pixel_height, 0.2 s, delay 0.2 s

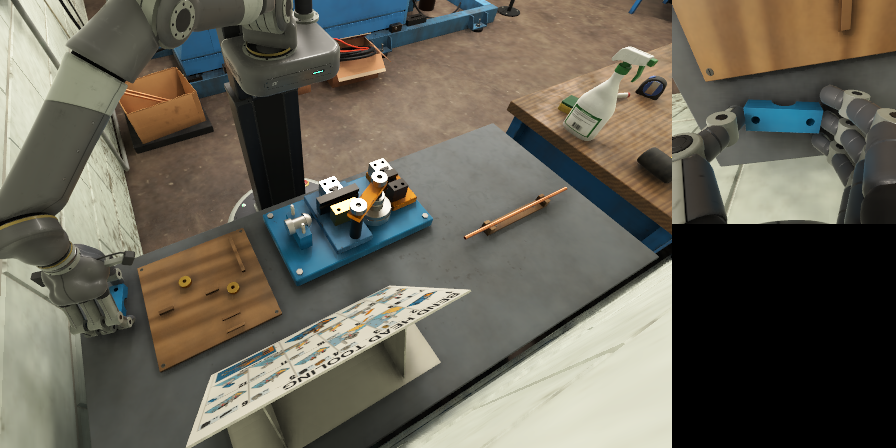R -465 703 299, 0 100 0, 28 0 -96, 81, tips 0 -54 176, 30 47 178, 0 50 178, -30 47 178. Base. Camera 729, 2 81 59, 100 -2 0

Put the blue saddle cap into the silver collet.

R111297042500499500482t500531494i500481497m500474496r500481497 B500500500
